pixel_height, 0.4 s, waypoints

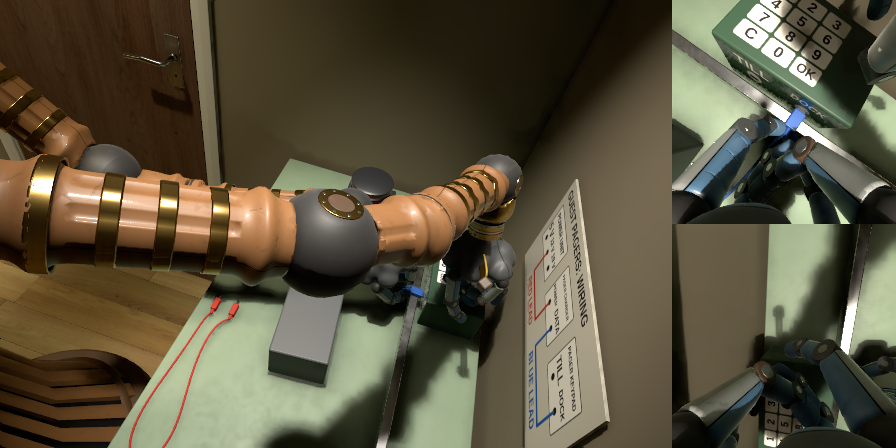R 352 723 492, 9 95 -29, -50 30 81, 0, tips 0 35 115, 15 0 179, 0 -7 140, -82 0 179. L 253 788 586, 55 83 6, 76 -47 -44, 0, tips 0 -35 115, 11 1 178, 0 7 139, -9 1 177. Base. Camera 832, 9 72 69, 99 -13 0

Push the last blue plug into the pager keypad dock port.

R466311105t500499504i500500500m500494491r500500500 L405287044500500500500t500501507i488503493m500506491r512504493 B500500500
